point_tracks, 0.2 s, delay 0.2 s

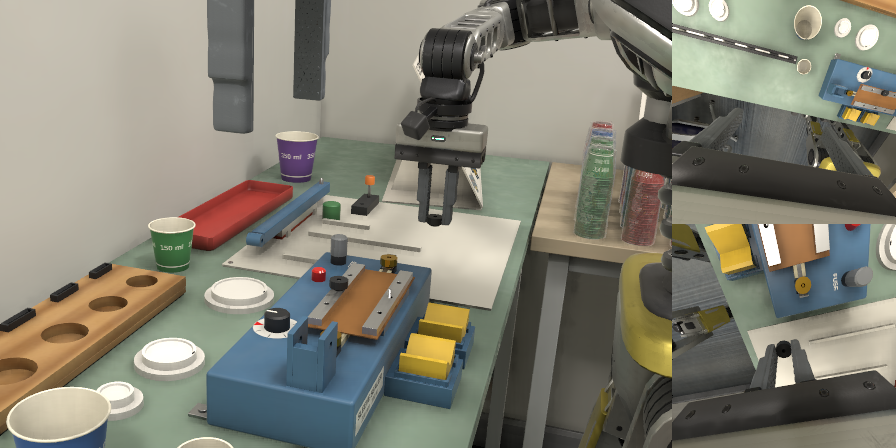R 132 -14 1044, -4 95 32, -95 -13 28, 20. L -37 -79 477, -4 95 32, 31 -29 90, 110. Base. Camera 1261, 4 -95 -32
0: (441.7, 123.6, 1.005)
1: (449.4, 214.4, 1.038)
2: (419.6, 210.5, 1.050)
10: (278.1, -121.7, 0.439)
11: (310.8, 79.2, 0.536)
12: (228.6, 110.1, 0.418)
base: (0.000, 0.000, 0.000)

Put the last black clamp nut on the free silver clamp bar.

0: (420.8, 129.8, 0.928)
1: (421.6, 226.7, 0.964)
2: (405.5, 224.5, 0.970)
10: (278.2, -122.4, 0.438)
11: (310.8, 78.6, 0.536)
12: (228.7, 109.6, 0.418)
